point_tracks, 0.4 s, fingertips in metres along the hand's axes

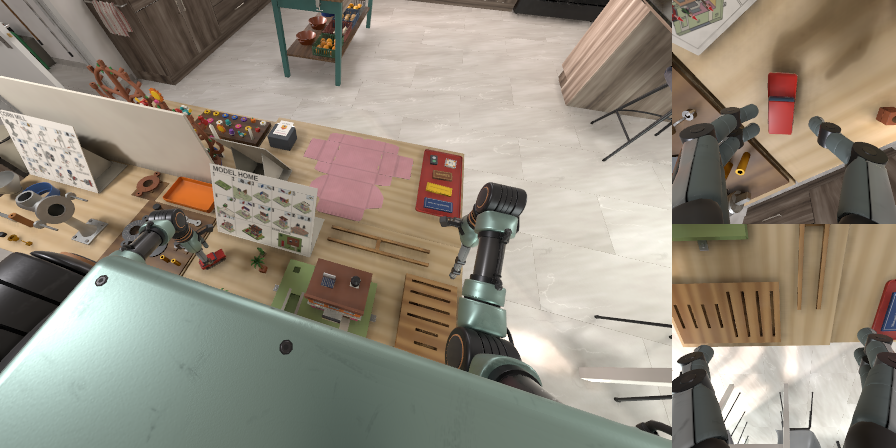R 347 72 707, 0 51 86, 26 -83 50, 126, tips 0 -86 139, 12 84 140, -12 85 140. L -486 112 891, 0 51 86, 59 69 -41, 55, tips 0 36 145, 12 -36 146, -12 -35 146. Base. Camera 888, 0 -51 -86
0: (472.1, 227.1, 0.604)
1: (451.8, 270.1, 0.671)
2: (452.4, 226.6, 0.744)
3 thumb: (0.000, -0.086, 0.139)
4 index: (0.012, 0.084, 0.140)
5 middle: (-0.012, 0.085, 0.140)
10: (188.0, 238.2, 0.788)
11: (208.7, 260.5, 0.875)
12: (201.4, 245.6, 0.906)
13 thumb: (0.000, 0.036, 0.145)
14 index: (0.012, -0.036, 0.146)
15 middle: (-0.012, -0.035, 0.146)
base: (0.000, 0.000, 0.000)

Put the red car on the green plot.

0: (472.2, 227.2, 0.604)
1: (451.8, 270.2, 0.671)
2: (452.4, 226.7, 0.743)
5 middle: (-0.012, 0.084, 0.140)
10: (187.6, 238.3, 0.789)
11: (208.2, 260.6, 0.876)
12: (200.9, 245.5, 0.907)
14 index: (0.012, -0.037, 0.146)
